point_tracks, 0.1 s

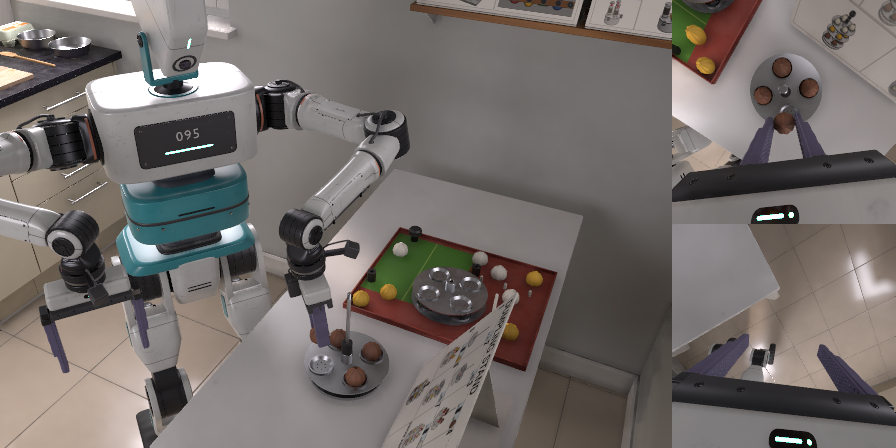R -417 230 1107, -2 83 56, -89 24 -38, 128. L -32 214 1216, 11 79 60, 28 55 -78, 39. Base. Camera 1758, 2 -83 -56
0: (90.7, 300.2, 1.040)
1: (145.8, 337.7, 1.135)
2: (60.8, 363.7, 1.079)
10: (310.9, 286.6, 1.144)
11: (323.0, 341.2, 1.193)
12: (315.4, 320.8, 1.239)
base: (0.000, 0.000, 0.000)

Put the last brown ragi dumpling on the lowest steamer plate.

0: (90.6, 300.2, 1.039)
1: (145.8, 337.6, 1.135)
2: (60.8, 363.7, 1.079)
10: (313.1, 300.9, 1.153)
11: (325.0, 354.5, 1.201)
12: (317.5, 334.5, 1.246)
